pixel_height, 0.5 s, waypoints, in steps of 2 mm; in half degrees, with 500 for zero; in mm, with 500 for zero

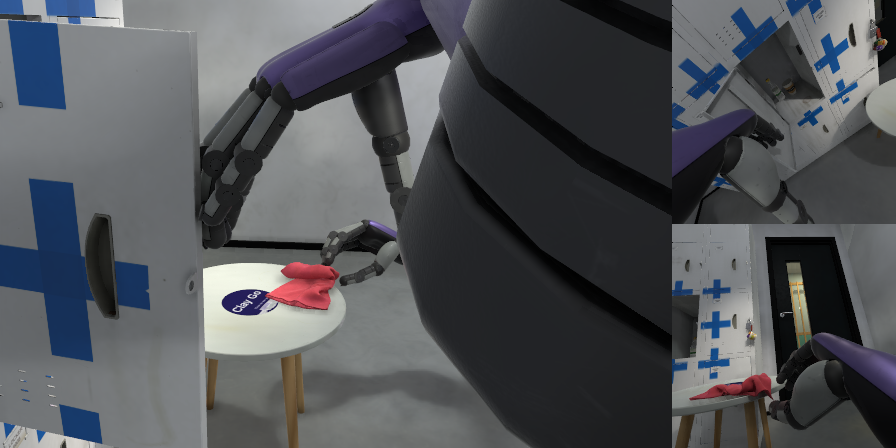R 43 607 1356, -71 41 -57, -67 -65 37, 40, tips 26 49 218, 37 115 219, 7 115 219, -22 116 212, -49 120 191. L -8 195 559, 0 100 0, 100 0 5, 168, tips 26 18 216, 37 -182 218, 7 -183 219, -22 -184 213, -49 -181 180. Camera 1010, 2 33 94, 100 -6 0

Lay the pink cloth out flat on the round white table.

R334269202500500500499t500500499i500500500m500500500r500501500l500500500 L317219407
